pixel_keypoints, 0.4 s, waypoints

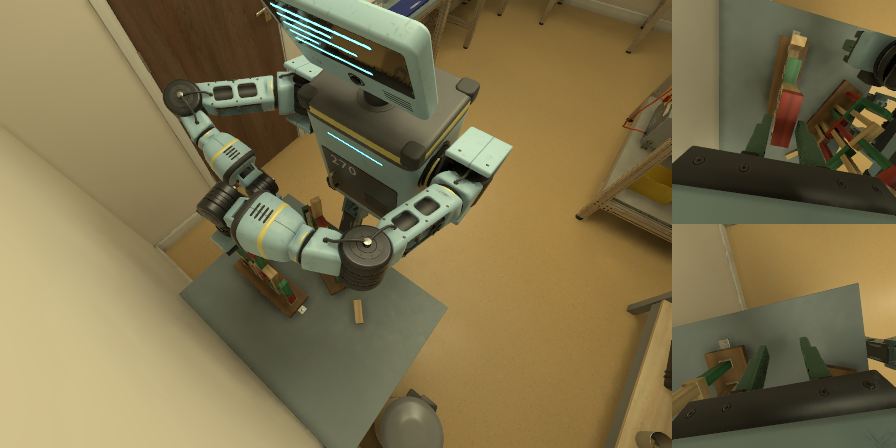R -243 -25 1057, -16 34 93, 64 -68 36, 44. L -229 63 804, 3 50 87, 64 -67 37, 34. Base. Camera 1009, -3 -50 -87

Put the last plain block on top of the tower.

R428467500 L398498490421520494403545489 B500500500
